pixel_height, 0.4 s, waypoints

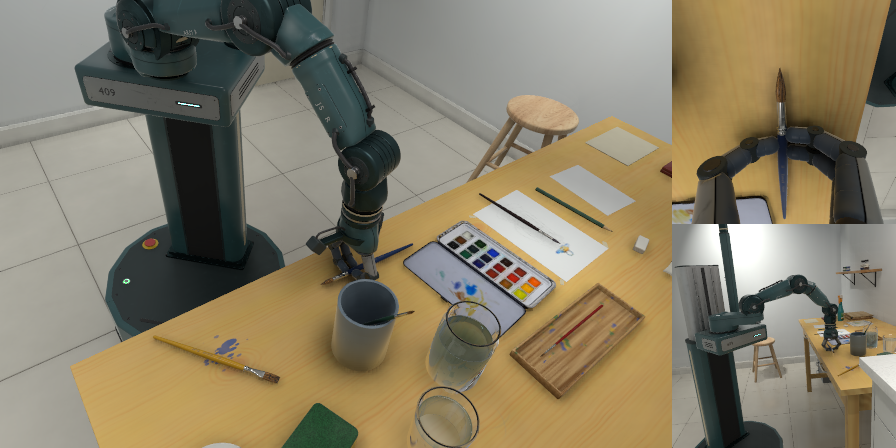R 77 580 518, 0 100 0, -59 1 81, 5, tips 0 -12 108, 10 8 109, -10 8 109. Camera 582, 6 67 74, 100 -9 0

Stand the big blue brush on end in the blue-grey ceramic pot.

R351269010500500500495t500503498i500498499m500498499
